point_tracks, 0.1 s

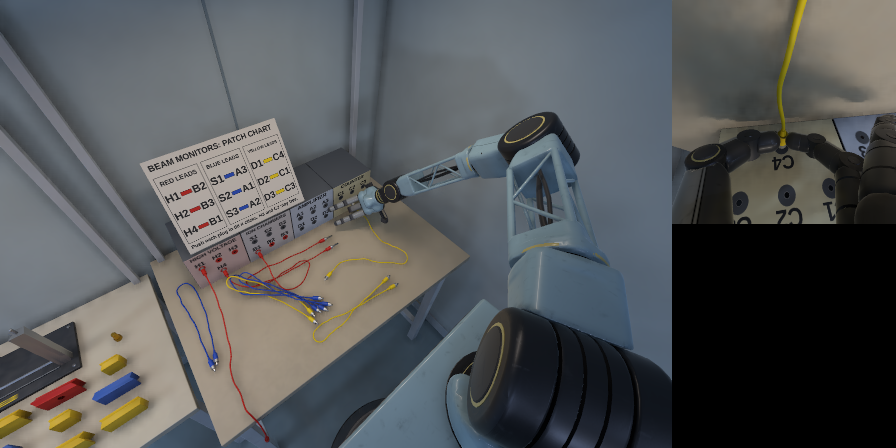R 84 -70 1286, -47 19 86, -79 34 -51, 5, tips 0 -17 159, 30 120 161, 0 12 162, -30 126 155. Camera 952, 0 -67 -75
0: (371.2, 199.2, 1.183)
1: (357.2, 205.4, 1.293)
2: (352.6, 207.3, 1.280)
3: (0.000, -0.017, 0.159)
4: (0.030, 0.120, 0.161)
5: (0.000, 0.012, 0.162)
6: (-0.030, 0.126, 0.155)

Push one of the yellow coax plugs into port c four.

0: (370.3, 198.3, 1.186)
1: (355.9, 204.8, 1.294)
2: (352.3, 206.3, 1.284)
3: (0.000, 0.000, 0.148)
4: (0.030, 0.126, 0.155)
5: (0.000, -0.015, 0.142)
6: (-0.030, 0.126, 0.156)
